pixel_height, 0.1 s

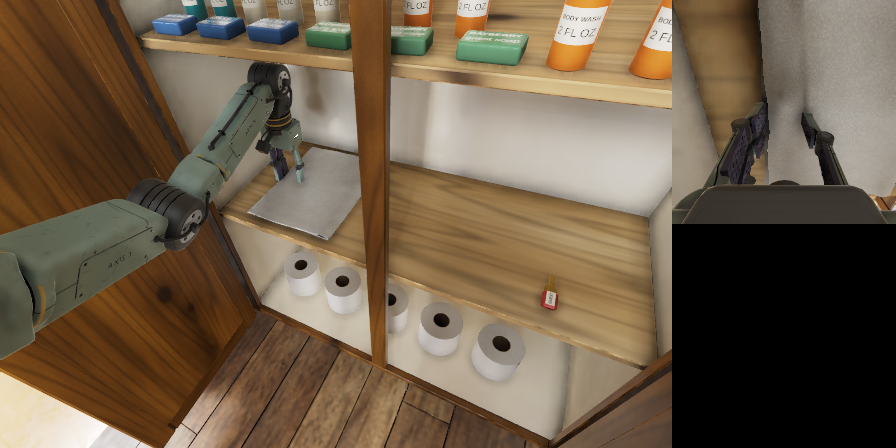R -174 538 729, -1 100 1, 88 2 -47, 46. Camera 563, -7 71 70, 99 10 0

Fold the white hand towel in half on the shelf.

R291173025502500504497
